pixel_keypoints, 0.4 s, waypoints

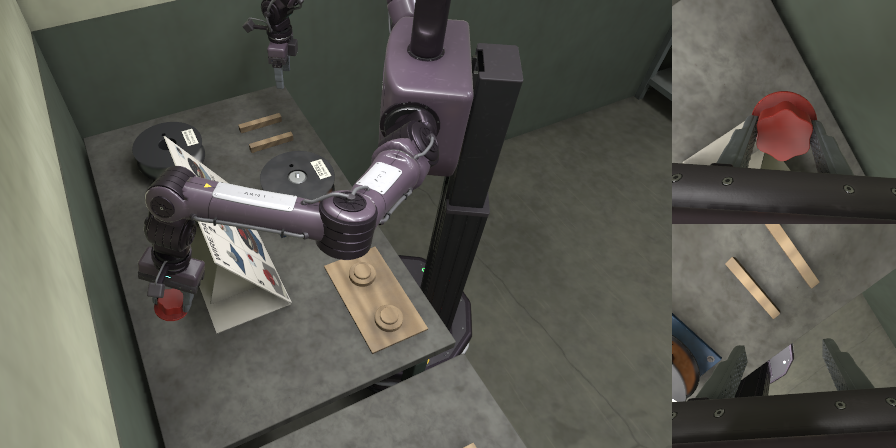R -152 -427 1584, 0 64 77, 16 -76 63, 75. L -324 152 1089, -20 69 69, -96 -27 -1, 51. Base. Camera 1173, 1 -64 -77

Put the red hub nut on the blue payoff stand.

R443222500 L347435523324498508355505523
